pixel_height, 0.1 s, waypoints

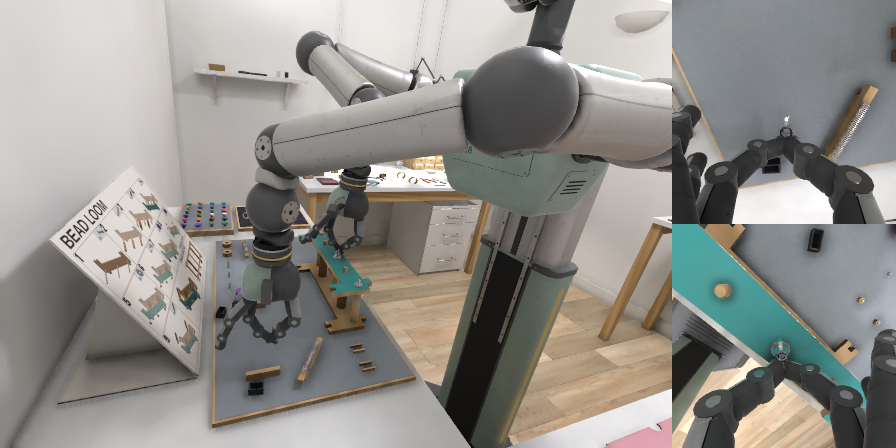R 38 326 681, -9 100 4, -93 -10 35, 0, tips 0 -6 144, 23 84 143, 0 3 145, -23 78 145. L -78 387 439, 0 100 0, 100 0 2, 0, tips 0 6 144, 23 -77 145, 0 -3 145, -23 -77 145. Camera 456, 3 37 93, 100 -9 0

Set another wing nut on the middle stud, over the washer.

R340246130500527500500t500508496i500504497m500488494r500500500 L270334069t500493497i500499500m500511494r500500500
